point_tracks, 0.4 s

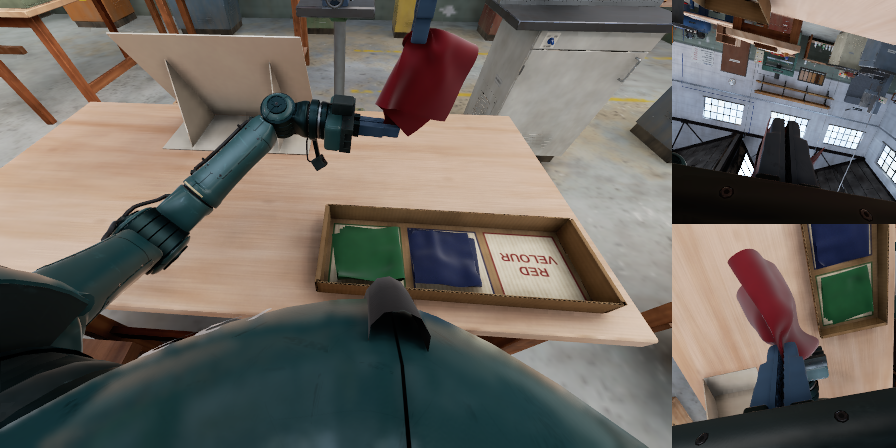R 116 -266 351, 0 61 79, -9 79 -61, 3. L 104 -175 469, 99 11 0, 9 -78 61, 2. Base. Head 10 52. Camera 441, 0 -62 -79
0: (450.4, -114.5, 0.256)
1: (417.9, 27.3, 0.358)
2: (419.8, 32.8, 0.343)
10: (326.9, 120.9, 0.469)
11: (391.1, 125.0, 0.476)
12: (391.7, 131.6, 0.462)
base: (0.000, 0.000, 0.000)
head: (0.175, 0.907)

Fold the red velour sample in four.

0: (448.7, -91.9, 0.266)
1: (417.6, 39.6, 0.368)
2: (419.5, 45.6, 0.354)
10: (319.2, 89.4, 0.424)
11: (381.9, 115.2, 0.461)
12: (382.2, 122.0, 0.446)
head: (0.173, 0.907)
